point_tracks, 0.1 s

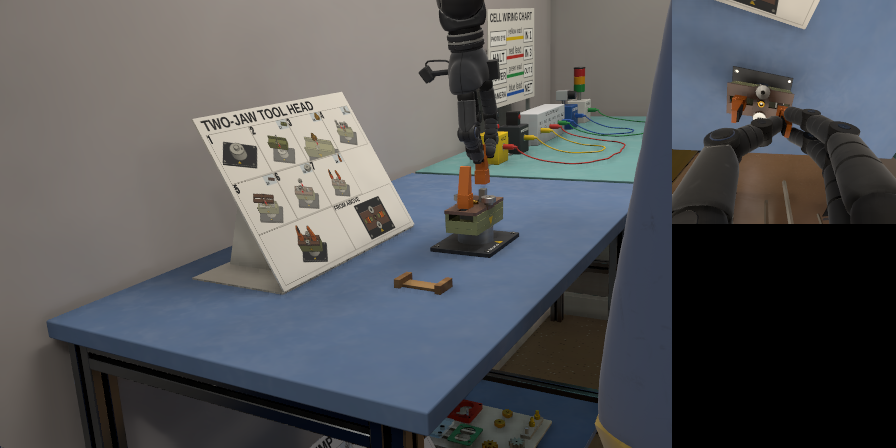R 250 -131 1292, 18 91 36, 41 -41 82, 1, tips 0 -13 176, 15 9 177, -15 14 177. Camera 1233, -7 -97 -25
0: (469.4, 80.9, 1.248)
1: (476.0, 150.3, 1.283)
2: (479.0, 146.3, 1.300)
3: (0.000, -0.013, 0.176)
4: (0.015, 0.009, 0.177)
5: (-0.015, 0.014, 0.177)

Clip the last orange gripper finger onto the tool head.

0: (470.2, 81.6, 1.247)
1: (476.6, 150.8, 1.283)
2: (479.4, 147.1, 1.300)
3: (0.000, 0.004, 0.168)
4: (0.015, 0.002, 0.175)
5: (-0.015, -0.004, 0.169)
